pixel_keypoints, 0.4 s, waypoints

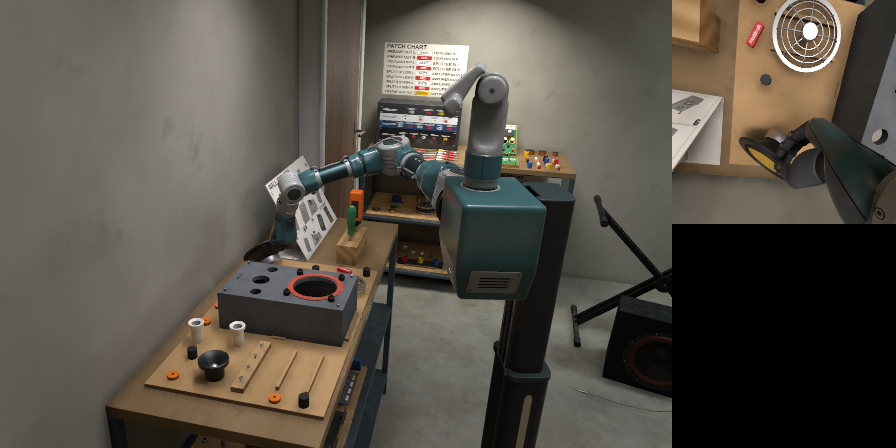R -195 48 1733, -60 32 73, 40 91 -7, 0, tips 16 42 123, 22 58 125, 6 55 124, -10 43 56, -22 42 51. Base. Camera 836, 2 -93 -37

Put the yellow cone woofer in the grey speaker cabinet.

R458487494436501494438509494t501526486i498483492m499488493r500501500l500500500 B500500500
